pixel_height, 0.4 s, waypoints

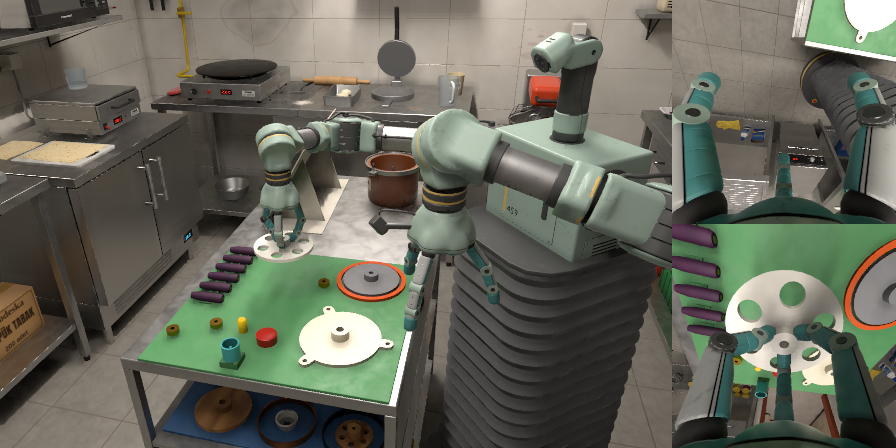R -146 632 1144, -1 100 0, 83 1 -55, 25, tips 0 -19 146, 18 10 146, -18 11 146. L 138 476 678, 0 100 0, -40 0 92, 142, tips 0 82 147, 71 -41 147, -71 -41 147. Base. Camera 779, -1 46 89, 100 3 0

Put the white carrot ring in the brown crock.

R320194192500493499485t500517491i478486486m523486486 L436292303 B500500500
